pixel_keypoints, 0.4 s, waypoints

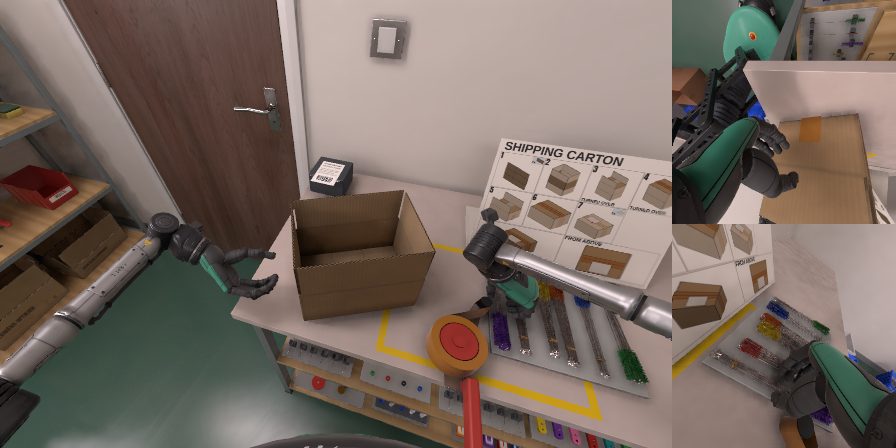R 382 167 642, 5 60 80, 95 21 -21, 24, tips 15 27 125, 21 66 125, 4 66 125, -13 67 122, -28 69 109. L -143 95 608, 99 -9 13, -6 -97 -23, 36, tips 15 -21 124, 21 -72 125, 4 -72 125, -12 -73 122, -28 -74 109. Base. Head 0 45. Camera 1434, 0 -69 -72

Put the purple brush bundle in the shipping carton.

R686574512649605511672614509t500499500i500500500m500501500r500499500l500499500 L377573501433547501436579500t500500500i500500500m500500500r500500500l500500500
